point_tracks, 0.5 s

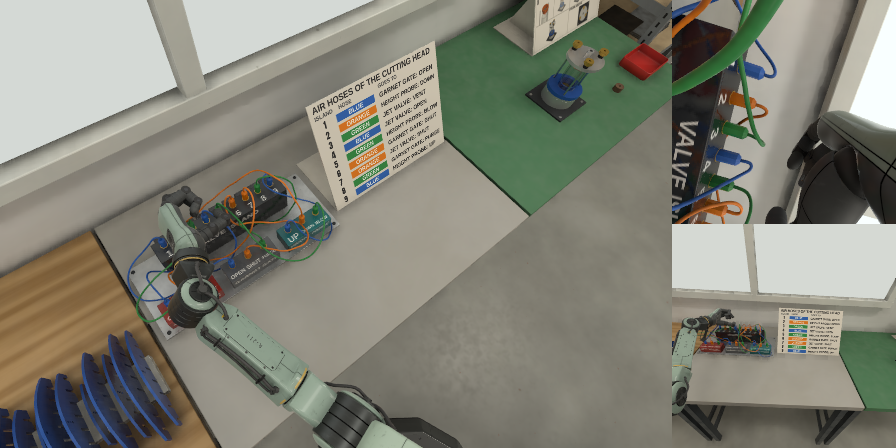R -284 -49 876, 34 -61 72, -88 -48 1, 31, tips 22 21 130, 21 91 132, 8 52 90, -13 49 80. Base. Camera 948, 7 -47 -88
0: (170.2, 235.0, 0.789)
1: (215.3, 206.2, 0.875)
2: (194.8, 194.9, 0.876)
3: (0.022, 0.021, 0.130)
4: (0.021, 0.091, 0.132)
5: (0.008, 0.052, 0.090)
6: (-0.013, 0.049, 0.080)
base: (0.000, 0.000, 0.000)

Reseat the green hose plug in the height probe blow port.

0: (165.6, 229.5, 0.765)
1: (212.6, 200.6, 0.851)
2: (191.5, 188.9, 0.852)
3: (0.022, 0.021, 0.131)
5: (0.008, 0.052, 0.089)
6: (-0.013, 0.049, 0.079)
